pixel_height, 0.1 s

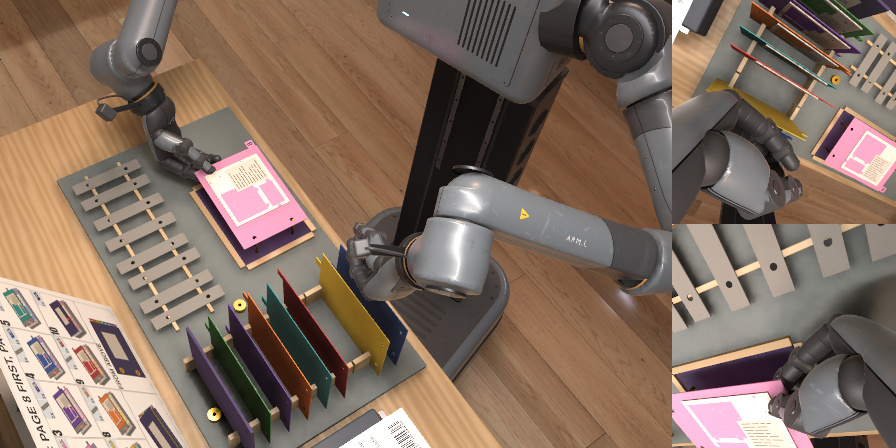R -153 1026 789, 87 21 -45, -21 98 6, 0, tips 17 42 123, 24 53 125, 6 52 124, -13 47 120. L 86 834 537, -30 36 88, 5 -92 39, 5, tips 17 -36 124, 24 -58 124, 6 -58 124, -14 -58 121. Camera 1091, 5 83 56, 100 -6 0

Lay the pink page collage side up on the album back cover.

R206169065500500500500t505530485i498478488m500491495r500497498 L360239257t501499500i500501500m500500500r500500500
